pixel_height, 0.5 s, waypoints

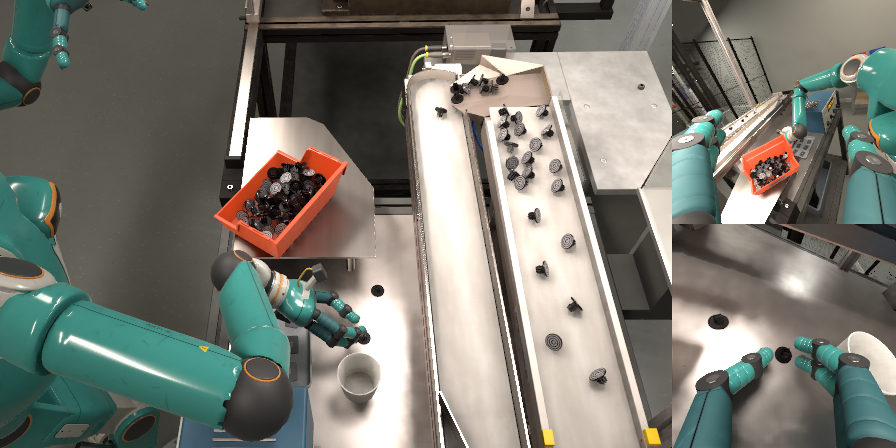R 5 982 476, 81 57 -13, 10 -35 -93, 22, tips 0 -20 145, 12 19 146, -12 19 146. L -381 600 799, 57 7 -82, -78 36 -51, 126, tips 0 75 145, 12 -74 147, -12 -74 147. Camera 1016, -2 82 58, 100 2 0

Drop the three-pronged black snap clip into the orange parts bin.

R362330019500499500501t500500500i500500500m500500500 L098028416
